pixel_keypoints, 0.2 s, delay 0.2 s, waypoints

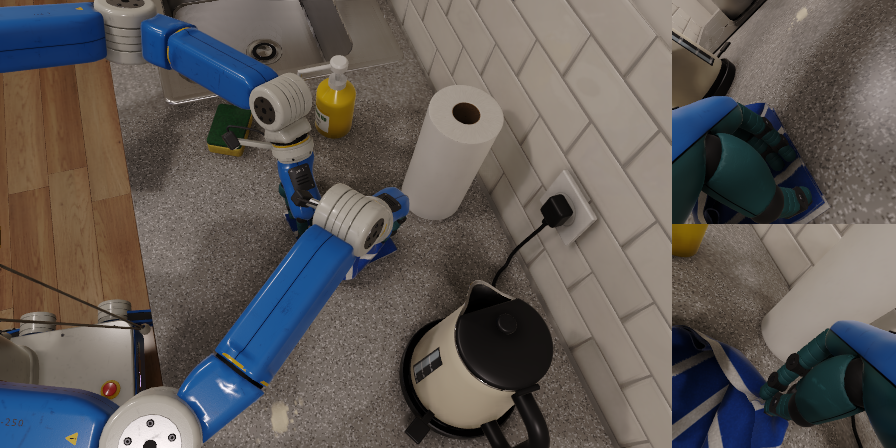R 68 13 862, -6 47 88, 70 -61 37, 0, tips 15 42 125, 26 49 125, 3 49 125. L -65 -3 917, -8 45 89, -45 -81 37, 30, tips 16 -27 124, 21 -71 125, 5 -72 125. Base. Camera 829, 7 -47 -88

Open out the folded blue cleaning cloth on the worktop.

R551453500535517499545503501t503525489i493485493m502493497 L463443500457481499467512502t500494500i500500501m500500500 B500501500
